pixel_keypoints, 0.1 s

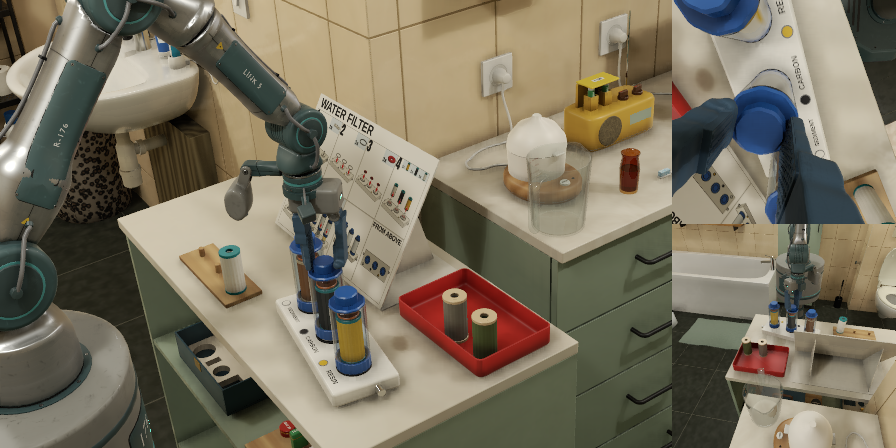R -38 61 1650, 10 86 50, -97 -3 23, 37. Base. Camera 1838, -10 -86 -50

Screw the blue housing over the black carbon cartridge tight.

R471457504483551504473546503 B500500500
